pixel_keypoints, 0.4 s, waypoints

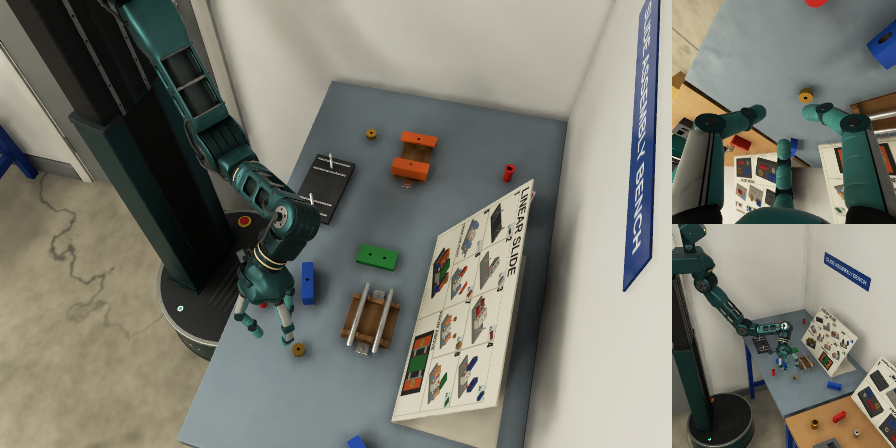R -113 197 1102, 11 84 53, 99 -12 -1, 50, tips 0 -33 153, 29 17 152, -29 16 152. Base. Camera 1128, -6 -54 -84

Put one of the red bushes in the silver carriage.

R423569510416647509452623531t500500500i500500500m500500500
